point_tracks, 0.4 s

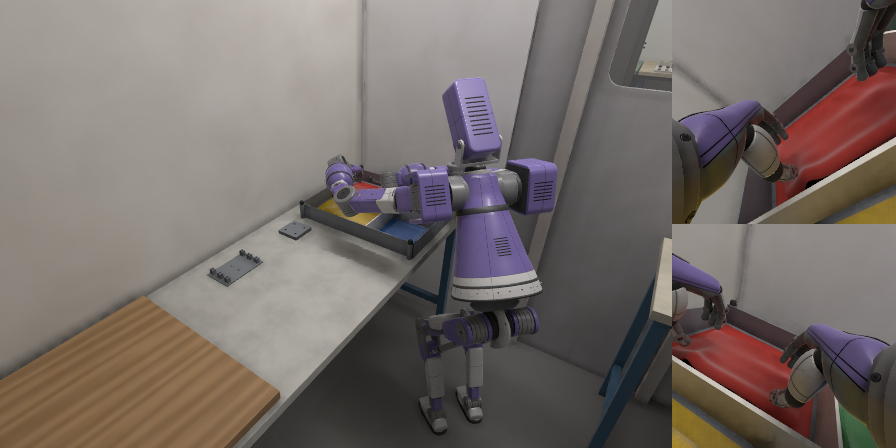R 228 -141 1923, -12 58 81, 46 -69 56, 46, tips 15 17 124, 21 77 125, 4 77 125, -13 78 122. L 96 -194 2011, 8 67 74, -58 63 -51, 43, tips 15 -18 124, 21 -76 125, 4 -76 125, -13 -76 122. Base. Camera 1760, -2 -85 -52
0: (390.2, 175.1, 1.826)
1: (381.4, 197.1, 1.905)
2: (387.0, 188.0, 1.942)
3: (0.015, 0.017, 0.124)
4: (0.021, 0.077, 0.125)
5: (0.004, 0.077, 0.125)
6: (-0.013, 0.078, 0.122)
10: (353.5, 163.7, 1.922)
11: (351.1, 186.8, 1.994)
12: (358.4, 179.2, 2.027)
13: (0.015, -0.018, 0.124)
14: (0.021, -0.076, 0.125)
15: (0.004, -0.076, 0.125)
16: (-0.013, -0.076, 0.122)
base: (0.000, 0.000, 0.000)

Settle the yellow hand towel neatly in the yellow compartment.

0: (390.4, 167.6, 1.807)
1: (380.2, 191.3, 1.877)
2: (386.5, 182.2, 1.921)
3: (0.015, 0.013, 0.124)
4: (0.021, 0.080, 0.125)
5: (0.004, 0.081, 0.125)
6: (-0.013, 0.081, 0.122)
10: (353.8, 156.4, 1.902)
11: (349.7, 181.1, 1.965)
12: (357.5, 173.4, 2.006)
13: (0.015, -0.014, 0.124)
14: (0.021, -0.079, 0.125)
15: (0.004, -0.079, 0.125)
16: (-0.013, -0.080, 0.122)
